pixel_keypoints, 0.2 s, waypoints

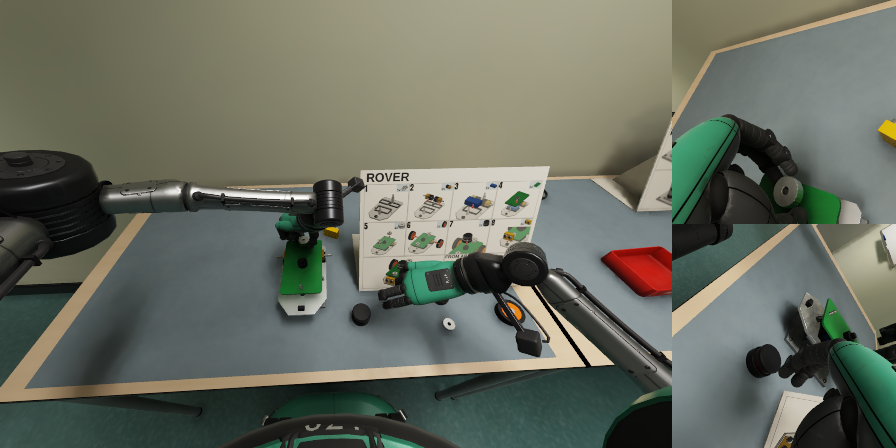R 152 161 477, -8 46 89, -99 3 -10, 80, tips 15 -1 124, 24 94 125, 6 94 126, -10 40 66, -21 39 60. L -80 40 567, 0 68 73, 74 49 -46, 27, tips 15 -25 124, 24 -68 125, 6 -68 125, -10 -41 66, -21 -39 60. Base. Head -2 42. Camera 1341, 0 -68 -73

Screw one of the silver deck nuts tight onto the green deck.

R596594500t500500500i500500500m500500500r500500499l500500500 L462470499473529502463516497t500496500i500504500m501503500r500500500l500500500 B500500500
